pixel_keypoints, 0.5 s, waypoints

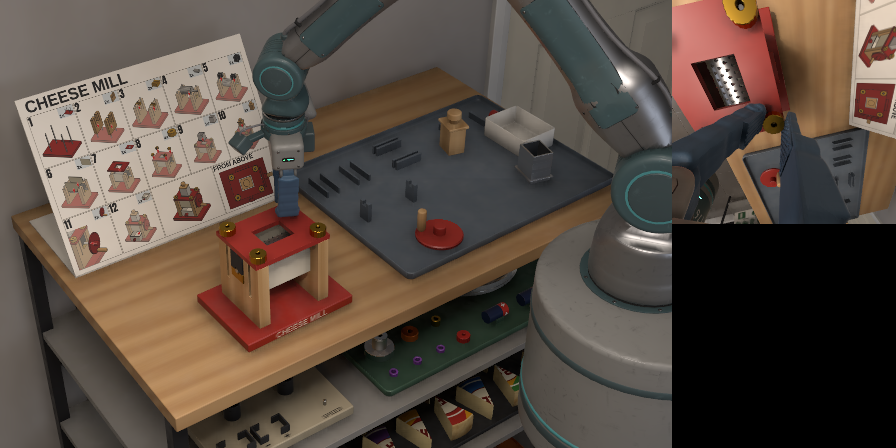R -80 -43 1772, -2 74 67, -14 -67 73, 24. Base. Camera 1165, 1 -81 -59

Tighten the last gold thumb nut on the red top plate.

R448369500451476497446440503 B500500500
